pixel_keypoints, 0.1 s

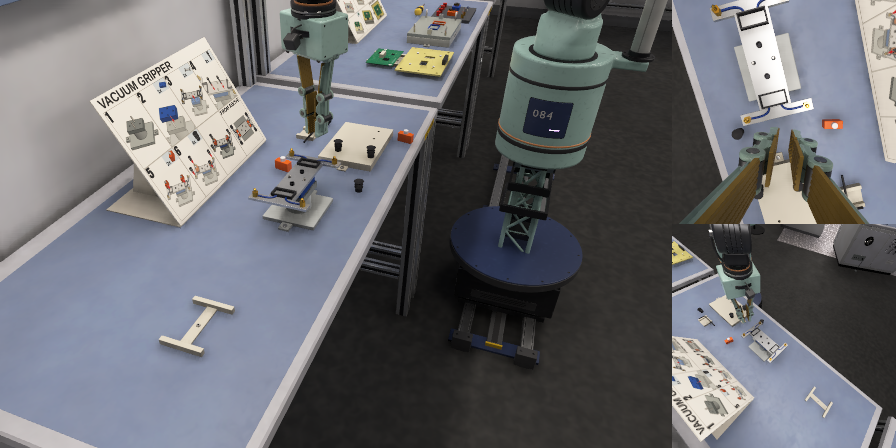R -44 -224 1201, 0 81 59, -74 -40 55, 17. Base. Camera 682, 0 -81 -59

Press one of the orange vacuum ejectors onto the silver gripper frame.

R476270503483352502472345502 B500500500
